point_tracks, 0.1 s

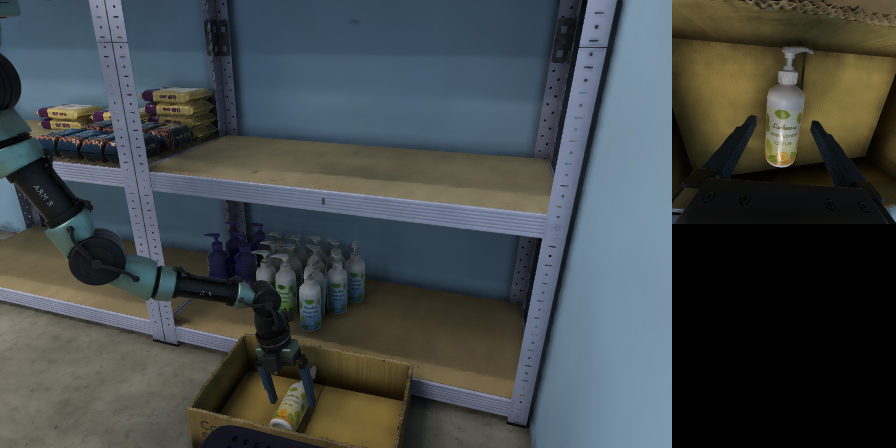R -93 370 983, 20 93 32, 93 -7 -37, 80. Camera 780, 0 -92 -39
0: (277.4, 350.1, 0.945)
1: (270.3, 395.9, 1.002)
2: (312.3, 399.1, 0.965)

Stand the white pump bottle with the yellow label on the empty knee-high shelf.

0: (279.2, 356.6, 0.950)
1: (272.3, 401.7, 1.007)
2: (314.1, 405.1, 0.970)
